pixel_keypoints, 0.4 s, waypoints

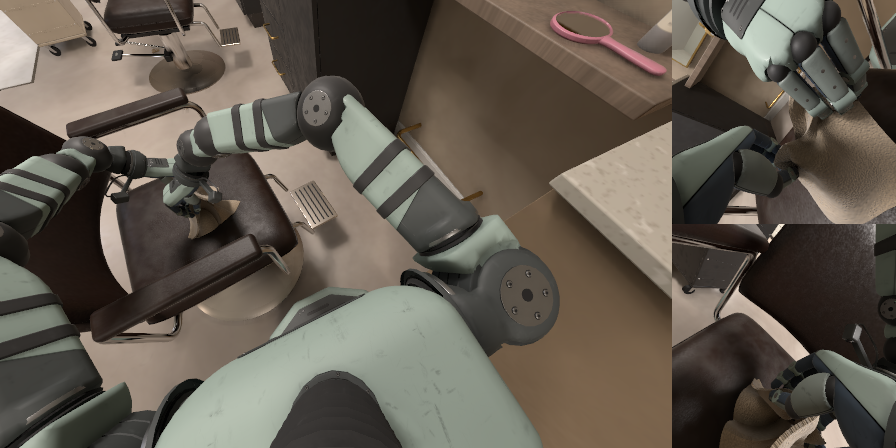R -362 -32 573, -4 44 90, -94 30 -19, 0, tips 13 36 103, 19 48 105, 3 46 105, -10 42 103. L -413 -103 632, 1 42 91, -86 47 -21, 3, tips 13 -35 102, 16 -52 106, 3 -49 105, -10 -44 102. Camera 633, 0 -43 -90

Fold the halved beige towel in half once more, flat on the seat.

R315422426356467441346473440t501516493i498488495m501495498r500500500 L312386436344436448350433446t503486494i500514495m501504498r500500500
